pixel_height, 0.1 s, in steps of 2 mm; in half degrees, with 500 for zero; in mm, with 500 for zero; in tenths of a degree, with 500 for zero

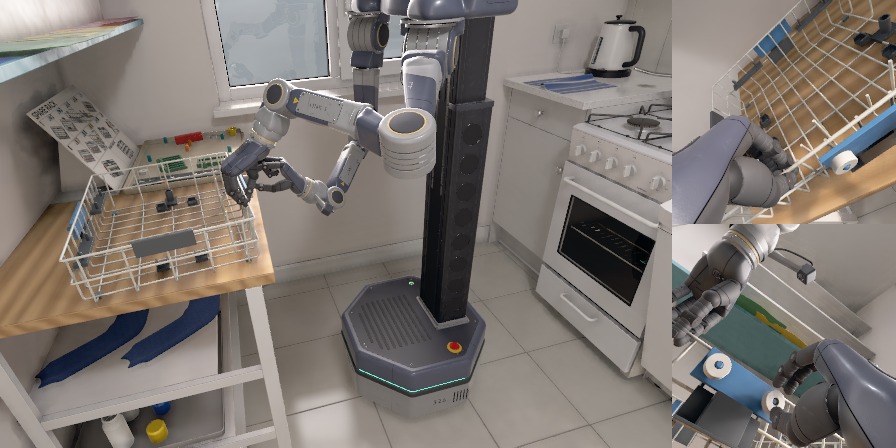R -239 419 983, -95 1 -31, 0 -100 -1, 20, tips 13 31 123, 24 66 125, 6 67 125, -10 43 56, -22 42 51. L -229 401 838, 0 100 0, 95 0 30, 0, tips 16 -44 123, 22 -51 126, 5 -47 124, -13 -50 121, -27 -49 109. Base. Camera 1328, -3 50 87, 100 6 0

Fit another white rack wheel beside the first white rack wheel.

R255178455500500500512t501492501i500505500m500505500r500498506l500499503 L245195465500500500500t500481492i497516493m500504497r501503499l501502499 B500500500
